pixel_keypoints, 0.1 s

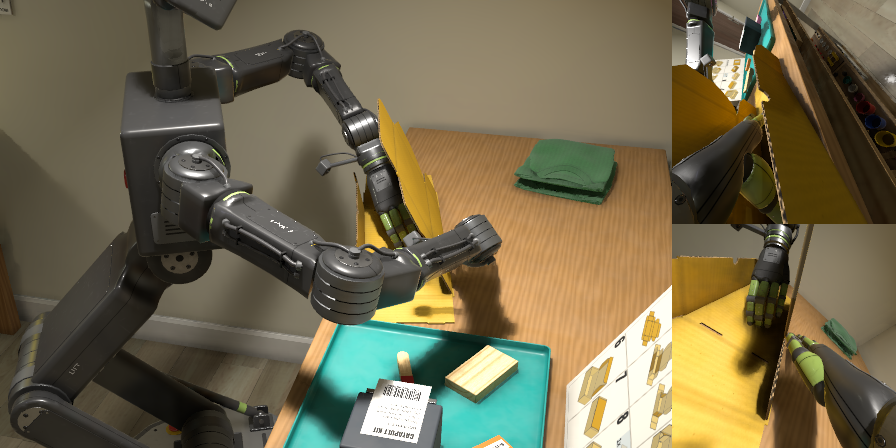R 226 104 1578, 3 76 65, 10 -65 75, 29, tips 50 105 75, 27 143 97, 4 153 102, -18 145 97, -40 124 84. L 135 17 1731, 47 75 47, -6 -50 86, 96, tips 15 36 106, 21 -129 107, 4 -130 108, -13 -130 105, -30 -124 85. Base. Camera 1732, -2 -86 -50

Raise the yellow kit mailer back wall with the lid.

R631507499627596498627566500t500500501m500500500r500500500l500501499 L540448501562491503570538505t500500500i502513507m500500500r500500500l500499499 B500500500
